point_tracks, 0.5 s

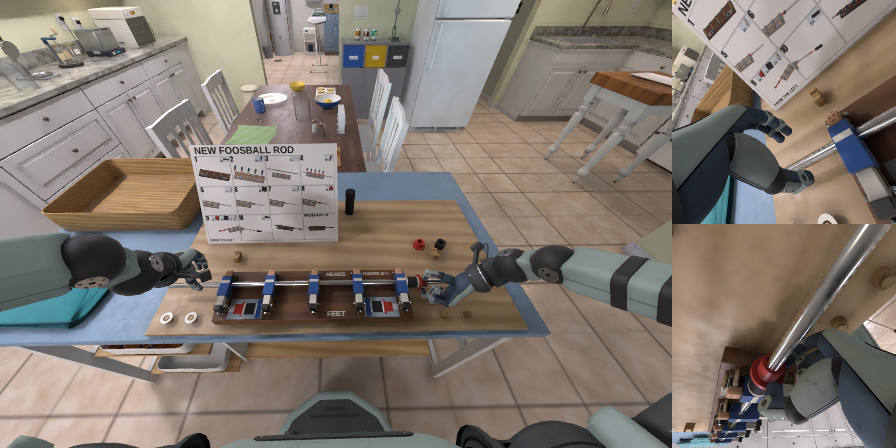R 216 156 574, -93 -10 36, 2 94 33, 14, tips 15 20 91, 15 56 91, 5 38 53, -9 37 47. L -331 128 546, 0 69 72, 28 69 -66, 47, tips 13 -10 105, 20 -70 106, 5 -71 105, -9 -34 55. Base. Camera 1412, 0 -68 -73
0: (473.1, 293.9, 0.531)
1: (420.0, 278.0, 0.569)
2: (418.6, 289.4, 0.580)
3: (0.015, 0.020, 0.091)
4: (0.015, 0.056, 0.091)
5: (0.005, 0.038, 0.053)
6: (-0.009, 0.037, 0.047)
10: (173.4, 244.9, 0.459)
11: (197.5, 287.6, 0.524)
12: (200.7, 264.1, 0.568)
13: (0.013, -0.010, 0.105)
14: (0.020, -0.070, 0.106)
15: (0.005, -0.071, 0.105)
16: (-0.009, -0.034, 0.055)
base: (0.000, 0.000, 0.000)

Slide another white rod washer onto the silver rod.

0: (493.5, 292.4, 0.502)
1: (435.8, 284.3, 0.525)
2: (435.3, 297.5, 0.546)
3: (0.014, 0.014, 0.091)
4: (0.014, 0.065, 0.091)
5: (0.005, 0.036, 0.061)
6: (-0.008, 0.034, 0.054)
10: (142.9, 267.1, 0.445)
11: (182.3, 299.0, 0.524)
12: (166.7, 290.6, 0.539)
13: (0.013, -0.014, 0.105)
14: (0.020, -0.064, 0.106)
15: (0.005, -0.065, 0.105)
16: (-0.009, -0.034, 0.056)
